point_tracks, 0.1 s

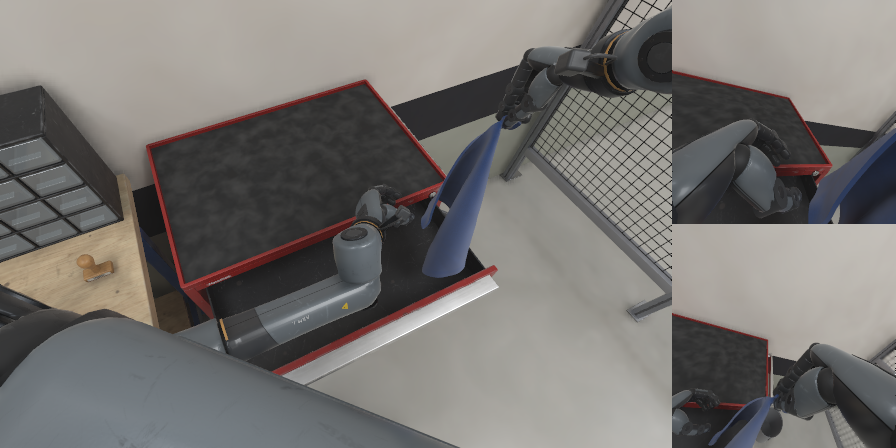R 255 -161 517, -20 47 86, -2 -88 48, 0, tips 16 40 124, 24 51 125, 6 51 126, -13 48 121. L 136 -35 743, 74 2 67, 47 71 -53, 40, tips 17 -18 123, 26 -75 125, 6 -75 125, -15 -75 121. Camera 1663, 0 -53 -84
0: (572.1, 38.8, 0.413)
1: (510.2, 118.9, 0.512)
2: (506.7, 108.9, 0.521)
3: (0.016, 0.040, 0.124)
4: (0.024, 0.051, 0.125)
5: (0.006, 0.051, 0.126)
6: (-0.013, 0.048, 0.121)
10: (360.3, 203.1, 0.662)
11: (407.6, 216.3, 0.727)
12: (391.6, 196.8, 0.759)
13: (0.017, -0.018, 0.123)
14: (0.026, -0.075, 0.125)
15: (0.006, -0.075, 0.125)
16: (-0.015, -0.075, 0.121)

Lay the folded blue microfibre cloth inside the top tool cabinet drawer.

0: (571.6, 38.5, 0.413)
1: (509.8, 118.8, 0.511)
2: (506.3, 108.8, 0.521)
3: (0.022, 0.078, 0.104)
4: (0.022, 0.027, 0.114)
5: (0.006, 0.037, 0.118)
6: (-0.012, 0.048, 0.121)
10: (349.3, 205.3, 0.655)
11: (398.2, 218.5, 0.720)
12: (382.4, 198.7, 0.752)
16: (-0.016, -0.075, 0.121)
